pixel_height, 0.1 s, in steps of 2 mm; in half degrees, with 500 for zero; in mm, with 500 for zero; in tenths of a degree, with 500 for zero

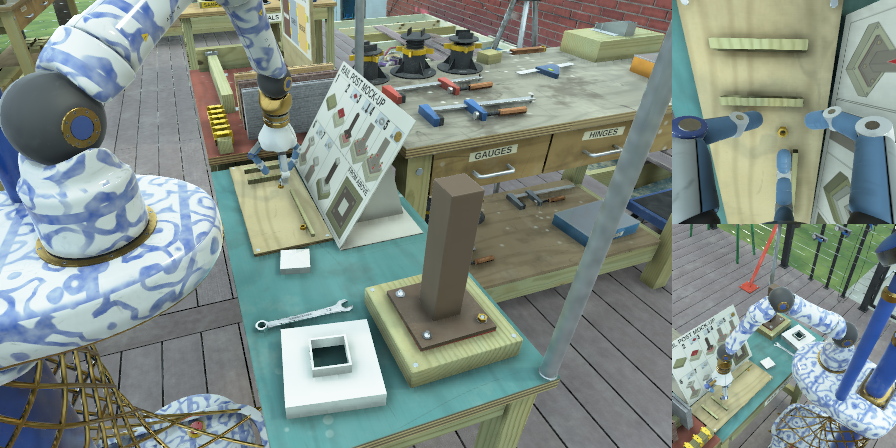R -152 549 1008, -6 99 14, 98 8 -18, 52, tips 0 -34 137, 29 17 136, -30 17 136. Base. Camera 1349, -1 57 82, 100 2 0

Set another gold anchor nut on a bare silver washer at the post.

R280178397489497495482t500506495i491495497m510494497 B500500500
